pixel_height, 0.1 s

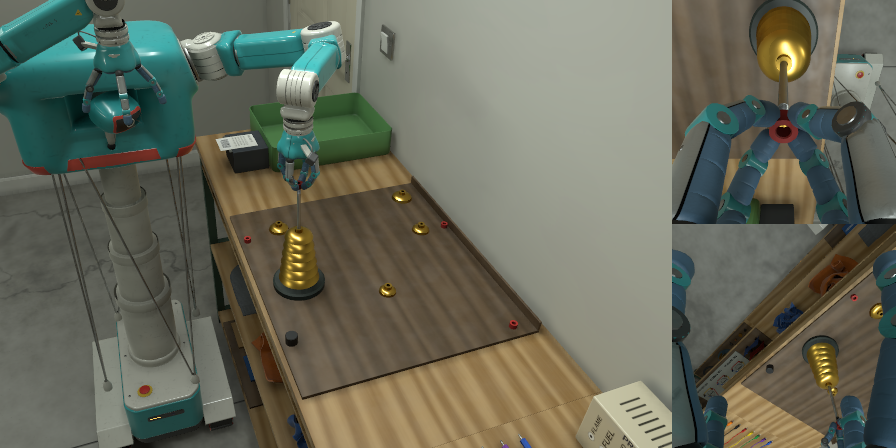R -403 546 1122, 0 100 0, 94 0 33, 126, tips 0 -73 123, 72 0 123, 0 72 123, -72 0 123. L -55 704 1094, 0 100 0, -41 0 -91, 12, tips 0 13 123, 13 0 123, 0 -13 123, -13 0 123. Base. Camera 998, 2 60 80, 100 -3 0

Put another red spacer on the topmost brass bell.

R124102453500500500500t500500500m500500500 L297184289500500500488t500491496i487500494m501511495r512500494 B500500500
